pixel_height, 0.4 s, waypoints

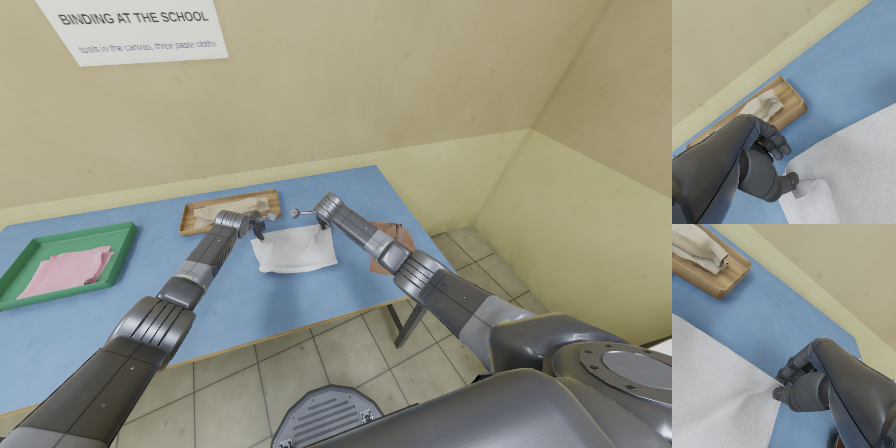R -48 626 586, -1 100 6, -14 -6 99, 0, tips 15 39 125, 21 53 126, 4 52 127, -12 47 121, -27 49 110. L -272 635 558, 8 99 12, 20 10 -97, 25, tips 15 -27 125, 21 -67 125, 4 -67 125, -13 -67 122, -28 -69 109. Base. Camera 674, 0 73 69, 100 0 0

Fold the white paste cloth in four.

R322224048500500500500t502519493i499491497m501492496r500501501l500500500 L259230051498500500499t500500500i500500500m500500500r500500500l500500501 B500500500
